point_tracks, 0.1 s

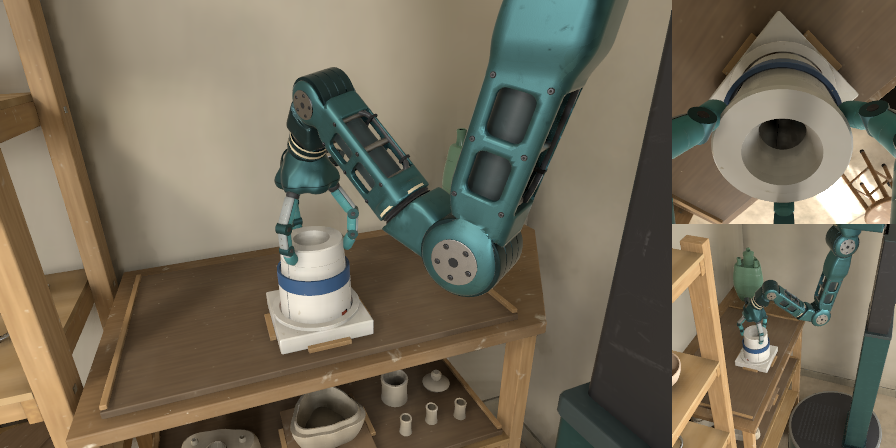R -39 29 702, 5 93 37, 48 30 -82, 94, tips 0 -57 153, 47 27 152, -48 28 153. Base. Camera 449, -5 -93 -38
0: (305.6, 169.2, 0.657)
1: (296.8, 229.8, 0.749)
2: (327.8, 253.6, 0.655)
3: (0.000, -0.057, 0.153)
4: (0.047, 0.027, 0.152)
5: (-0.048, 0.028, 0.153)
base: (0.000, 0.000, 0.000)

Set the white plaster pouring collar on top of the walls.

0: (305.6, 169.9, 0.658)
1: (296.5, 230.2, 0.751)
2: (328.2, 254.5, 0.654)
3: (0.000, -0.058, 0.153)
4: (0.049, 0.028, 0.152)
5: (-0.049, 0.029, 0.153)
